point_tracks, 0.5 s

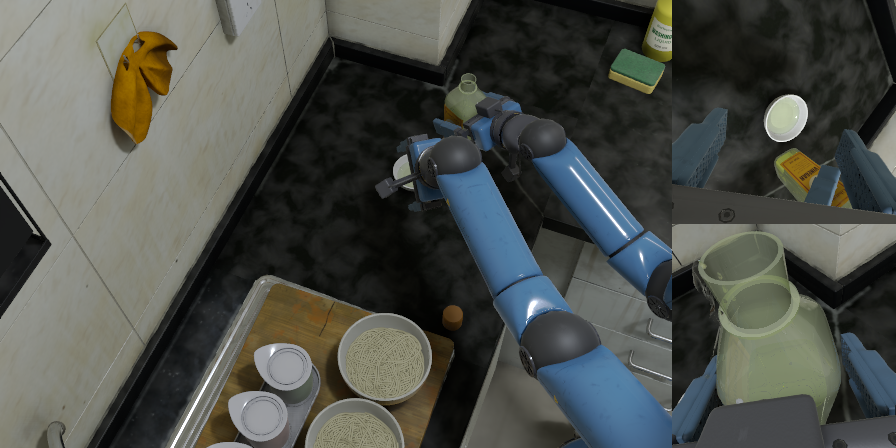R 236 -209 1568, -48 -32 82, 80 -54 26, 94. L 132 -82 1444, -19 5 98, -20 -98 1, 92. Camera 1358, -7 -52 -85
0: (501.6, 126.4, 1.470)
1: (437.3, 127.2, 1.554)
2: (483.5, 96.8, 1.583)
10: (432.3, 168.1, 1.327)
11: (404.9, 144.1, 1.445)
12: (417.7, 207.4, 1.444)

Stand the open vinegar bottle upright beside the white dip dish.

0: (520.6, 133.3, 1.429)
1: (453.6, 133.8, 1.513)
2: (500.7, 102.5, 1.542)
10: (412.7, 163.9, 1.308)
11: (382.9, 136.3, 1.422)
12: (397.1, 200.3, 1.428)
